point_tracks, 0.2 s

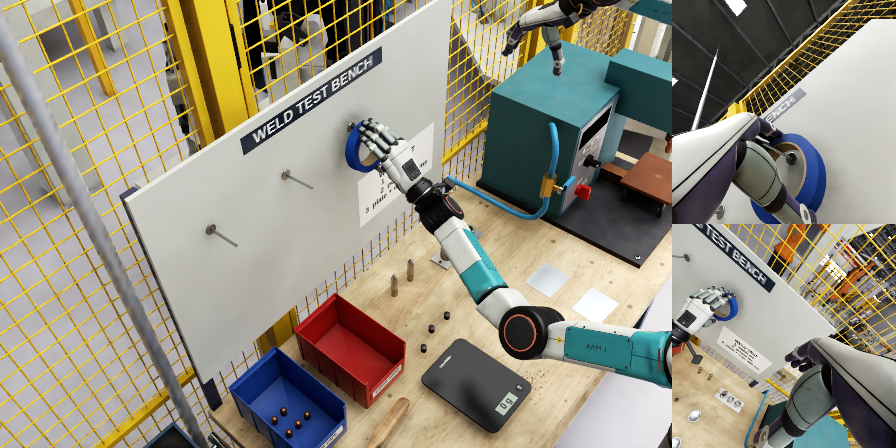R 393 -331 1310, 7 69 72, -73 -46 51, 93, tips 15 -10 122, 21 103 119, 4 105 123, -13 105 119, -28 101 98. L 81 -176 1433, -72 -38 59, 15 74 66, 93, tips 16 13 121, 21 -102 120, 4 -105 122, -13 -103 120, -28 -97 101. Camera 2334, -7 -69 -72
0: (539.6, 2.7, 1.224)
1: (555.7, 67.9, 1.281)
2: (506.2, 49.6, 1.339)
3: (0.015, -0.010, 0.122)
4: (0.021, 0.103, 0.119)
5: (0.004, 0.105, 0.123)
6: (-0.013, 0.105, 0.119)
7: (-0.028, 0.101, 0.098)
10: (414.7, 160.7, 1.362)
11: (374.7, 163.7, 1.470)
12: (368.7, 121.6, 1.395)
13: (0.016, 0.013, 0.121)
14: (0.021, -0.102, 0.120)
15: (0.004, -0.105, 0.122)
16: (-0.013, -0.103, 0.120)
17: (-0.028, -0.097, 0.101)

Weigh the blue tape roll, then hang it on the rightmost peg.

0: (539.7, 2.7, 1.224)
1: (555.8, 68.0, 1.280)
2: (506.3, 49.6, 1.339)
10: (414.8, 160.6, 1.362)
11: (374.8, 163.7, 1.470)
12: (368.8, 121.6, 1.395)
13: (0.015, 0.014, 0.120)
14: (0.021, -0.103, 0.120)
15: (0.004, -0.107, 0.121)
17: (-0.028, -0.099, 0.100)
